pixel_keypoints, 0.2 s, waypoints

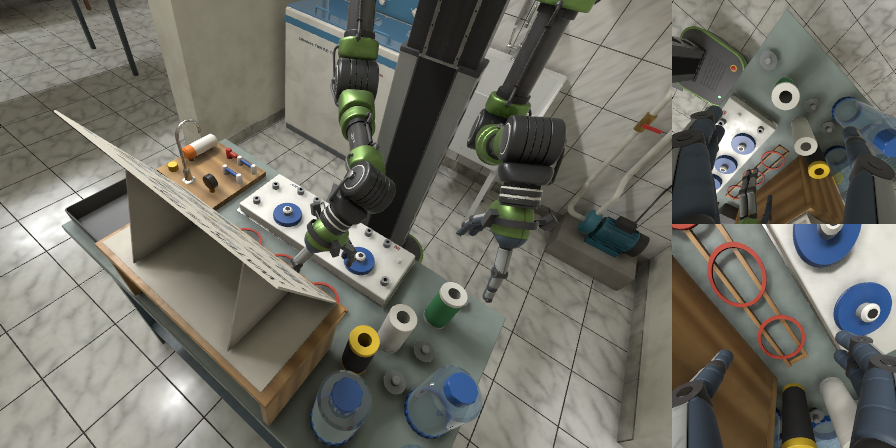R -31 95 746, -12 64 76, 90 -26 36, 112, tips 0 -66 145, 12 63 147, -12 63 147. L 273 68 640, -12 64 76, -1 76 -65, 126, tips 0 75 145, 12 -74 147, -12 -74 147. Base. Camera 750, 12 -64 -76

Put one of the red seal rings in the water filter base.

R489554542459609540508585532t500507501i500495501m500495501 L672490500651602499631508500 B500500500
